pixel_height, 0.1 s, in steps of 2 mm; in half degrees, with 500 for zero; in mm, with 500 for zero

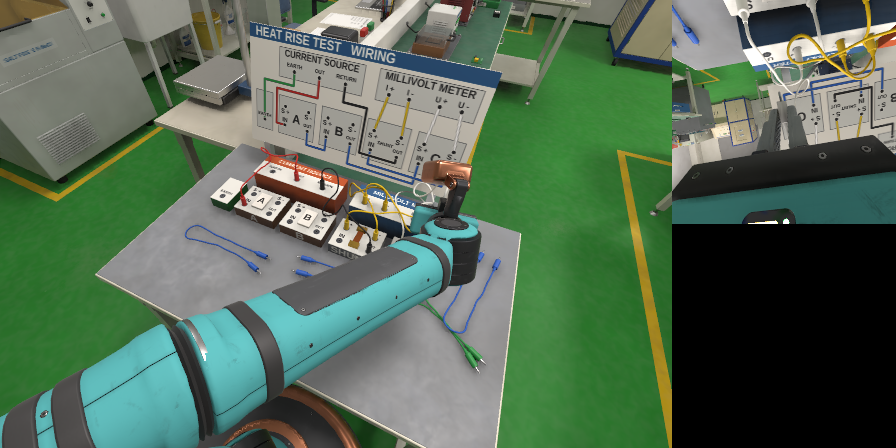R 230 494 465, 25 48 84, -96 0 29, 11. Camera 1484, 1 76 65, 100 -2 0

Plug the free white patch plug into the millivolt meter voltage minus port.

R441211470508497498489
